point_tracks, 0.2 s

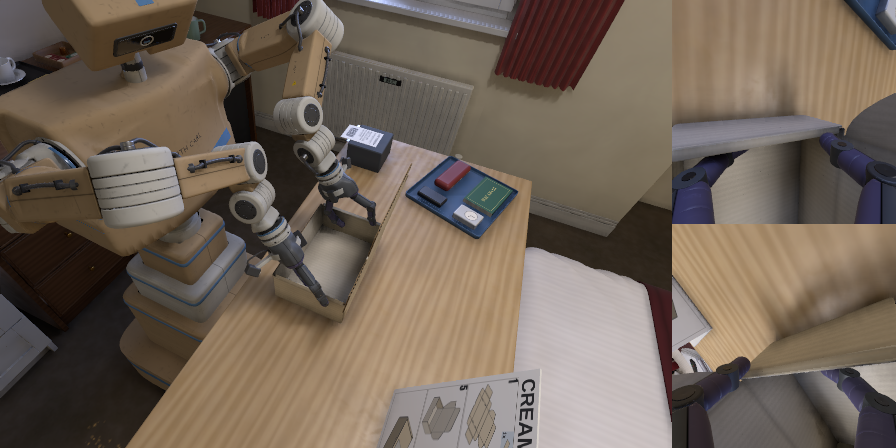R -44 139 778, 45 78 45, -42 -26 87, 69, tips 0 -42 146, 0 44 146. L 48 -5 922, 39 66 63, 87 -5 -49, 68, tips 0 44 146, 0 -41 146. Base. Camera 736, 7 -68 -73
0: (284.4, 246.9, 0.725)
1: (322.3, 299.5, 0.739)
2: (306.2, 281.7, 0.817)
3: (0.000, -0.042, 0.146)
4: (0.000, 0.044, 0.146)
10: (335.4, 185.1, 0.846)
11: (371.1, 219.9, 0.900)
12: (339.0, 221.7, 0.943)
13: (0.000, 0.044, 0.146)
14: (0.000, -0.041, 0.146)
base: (0.000, 0.000, 0.000)

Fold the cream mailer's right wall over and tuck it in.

0: (282.4, 244.1, 0.729)
1: (323.5, 292.8, 0.740)
2: (308.9, 283.2, 0.805)
3: (0.000, -0.041, 0.146)
4: (0.000, 0.037, 0.147)
10: (335.5, 188.4, 0.854)
11: (365.4, 223.4, 0.918)
12: (338.8, 223.5, 0.950)
13: (0.000, 0.012, 0.141)
